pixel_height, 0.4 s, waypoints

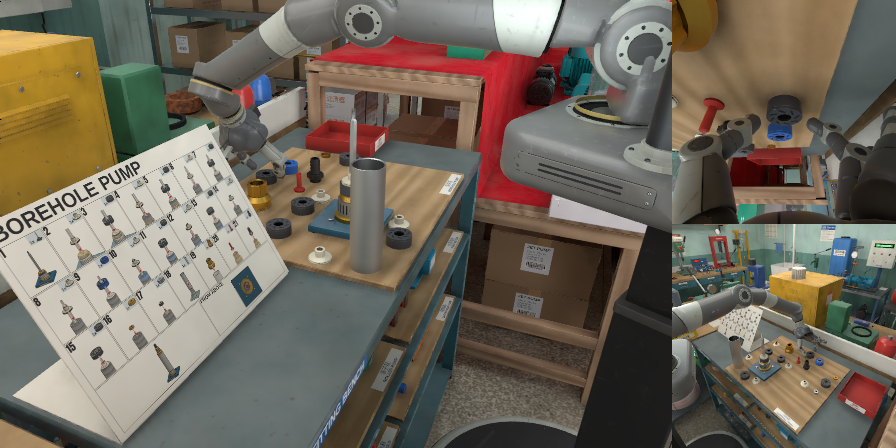R -175 494 1238, 27 84 47, -84 -3 53, 63, tips 0 -44 176, 30 124 157, 0 42 178, -30 123 158. Base. Camera 546, 0 47 88, 100 0 0

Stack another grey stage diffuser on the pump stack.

R263171039500501500499t500502500i500499501m500498500r500502498 B500500500
